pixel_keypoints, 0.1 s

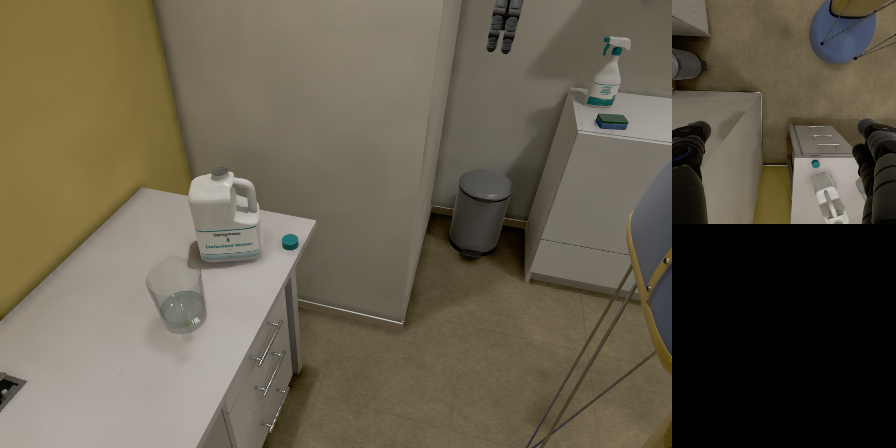R 374 -432 1101, -3 80 60, -32 56 -76, 152, tips 0 -92 177, 15 90 178, -15 90 178. Camera 923, 0 -78 -63

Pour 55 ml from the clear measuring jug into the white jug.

R675137510664206508658232507
